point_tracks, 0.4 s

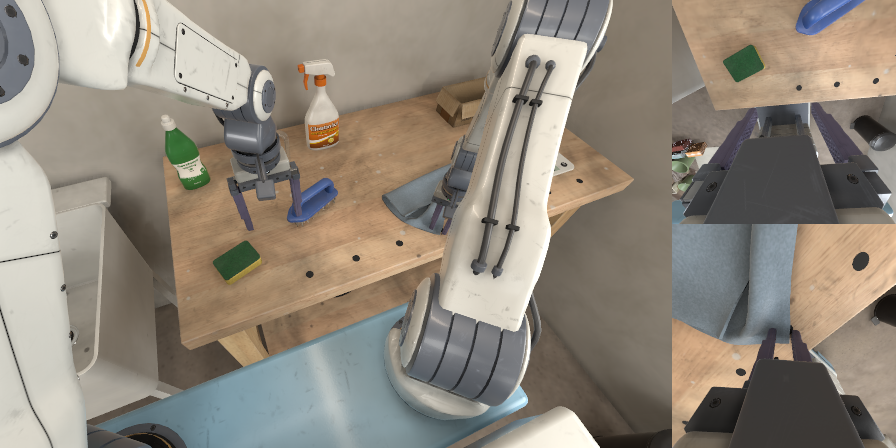R 266 8 819, 0 59 81, 87 39 -29, 22. L -114 -15 583, 0 60 80, 93 -29 22, 80. Camera 1555, 0 -60 -80
0: (452.2, 195.3, 0.722)
1: (430.4, 222.9, 0.825)
2: (446.2, 229.4, 0.813)
10: (260.4, 166.6, 0.487)
11: (298.7, 207.4, 0.594)
12: (245.6, 223.1, 0.572)

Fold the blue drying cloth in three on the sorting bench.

0: (448.4, 194.4, 0.727)
1: (429.9, 223.4, 0.827)
2: (440.2, 227.7, 0.819)
10: (260.4, 166.4, 0.487)
11: (298.7, 207.3, 0.594)
12: (245.7, 223.0, 0.572)
